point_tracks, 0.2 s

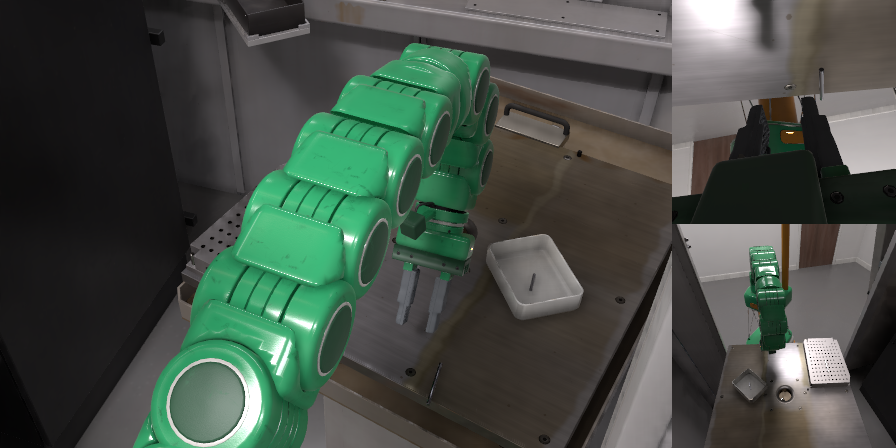R 109 125 1083, -20 97 15, 93 23 -30, 30. Camera 882, -2 -74 -67
0: (436.7, 229.7, 1.066)
1: (399.1, 312.2, 1.091)
2: (435.4, 322.4, 1.076)

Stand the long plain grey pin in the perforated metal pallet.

0: (455.3, 249.6, 1.058)
1: (416.3, 334.2, 1.071)
2: (453.8, 344.2, 1.057)
